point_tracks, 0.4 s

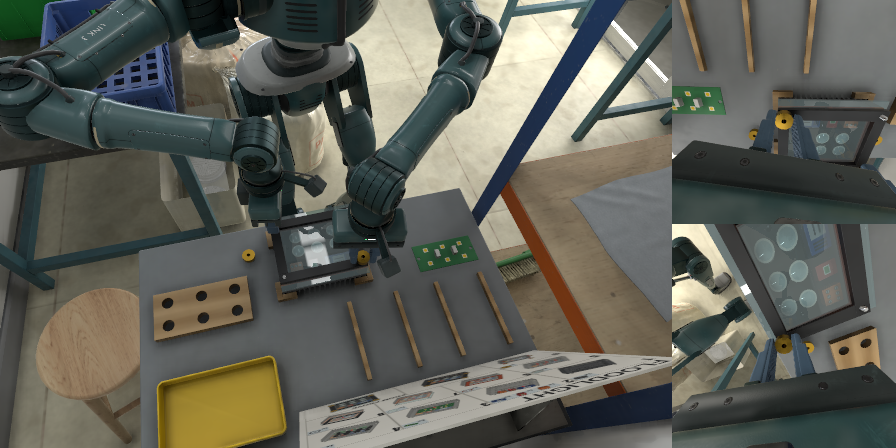R -116 -7 760, -2 50 87, 5 87 -50, 22. L 48 56 728, -3 50 86, -100 2 -4, 23. Base. Camera 738, 3 -50 -86
0: (263.6, 181.1, 0.656)
1: (272.4, 209.7, 0.770)
2: (271.7, 229.4, 0.750)
10: (369.0, 219.8, 0.624)
11: (350.1, 254.9, 0.727)
12: (374.5, 254.4, 0.729)
base: (0.000, 0.000, 0.000)

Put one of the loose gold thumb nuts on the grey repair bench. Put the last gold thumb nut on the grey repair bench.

0: (263.3, 181.3, 0.656)
1: (267.7, 216.8, 0.763)
2: (276.4, 222.1, 0.757)
10: (369.2, 220.2, 0.625)
11: (358.8, 258.9, 0.725)
12: (365.9, 251.2, 0.733)
